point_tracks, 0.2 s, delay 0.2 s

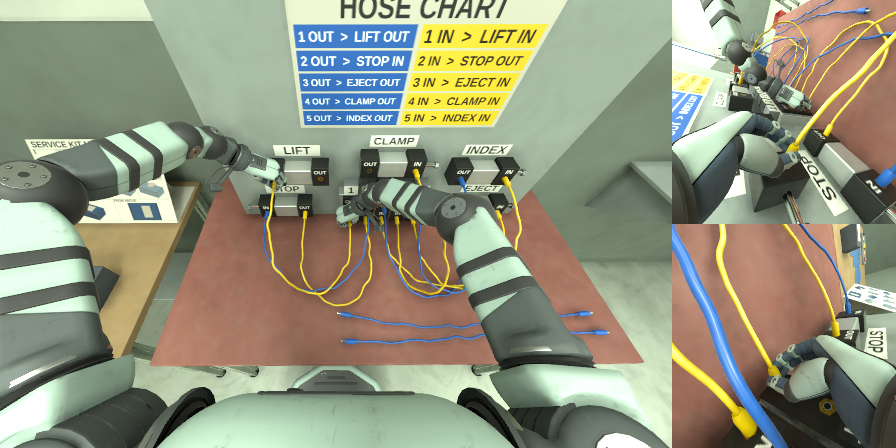R 47 -6 845, 20 25 95, -97 18 16, 7, tips 15 30 104, 21 50 105, 7 49 105, -8 36 47. L -177 -113 690, 2 26 96, -100 -5 3, 7, tips 14 -31 104, 20 -50 105, 7 -50 105, -8 -36 47. Base. Head 0 54. Camera 1547, 0 -59 -81
0: (342.8, 211.2, 0.731)
1: (352.3, 220.5, 0.843)
2: (344.7, 221.9, 0.847)
3: (0.015, 0.030, 0.104)
4: (0.021, 0.050, 0.105)
5: (0.007, 0.049, 0.105)
6: (-0.008, 0.036, 0.047)
10: (259.5, 162.0, 0.574)
11: (268.2, 183.2, 0.691)
12: (277.5, 183.5, 0.690)
13: (0.014, -0.031, 0.104)
14: (0.020, -0.050, 0.105)
15: (0.007, -0.050, 0.105)
16: (-0.008, -0.036, 0.047)
base: (0.000, 0.000, 0.000)
head: (0.002, 0.947)

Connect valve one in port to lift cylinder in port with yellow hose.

0: (343.6, 208.0, 0.736)
1: (352.1, 217.5, 0.848)
2: (346.5, 218.5, 0.851)
3: (0.016, 0.064, 0.085)
4: (0.016, 0.030, 0.096)
5: (0.004, 0.032, 0.095)
6: (-0.008, 0.037, 0.047)
10: (258.6, 158.7, 0.579)
11: (268.6, 180.0, 0.695)
12: (275.5, 180.3, 0.695)
13: (0.018, -0.065, 0.085)
14: (0.016, -0.030, 0.096)
15: (0.004, -0.032, 0.095)
16: (-0.008, -0.037, 0.047)
